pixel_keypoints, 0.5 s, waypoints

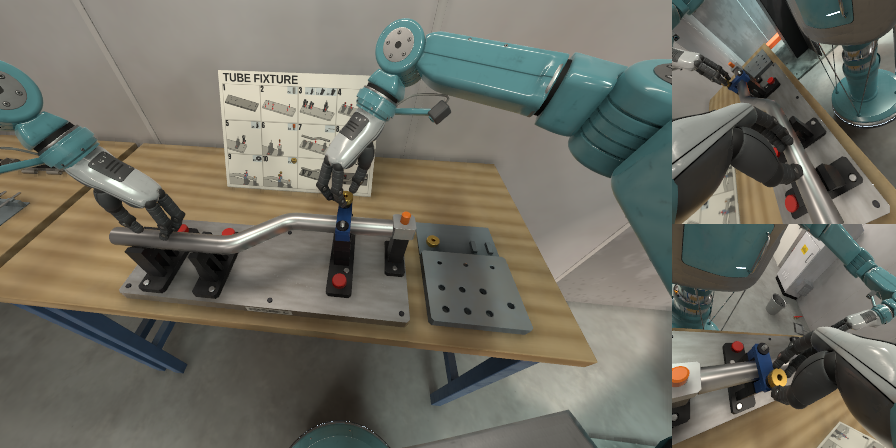R 22 -57 464, 1 66 75, -82 44 -37, 21, tips 10 31 124, 26 67 126, 3 69 126. L -316 8 434, -17 65 74, -99 -13 -11, 30, tips 15 -24 125, 24 -69 126, 6 -70 125. Base. Camera 1338, 0 -67 -74

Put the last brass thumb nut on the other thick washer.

R568326447570422458540435457t504488500i496507499m501506499 L286425512299504508333510510t500500500i501497501m500500500 B500500500
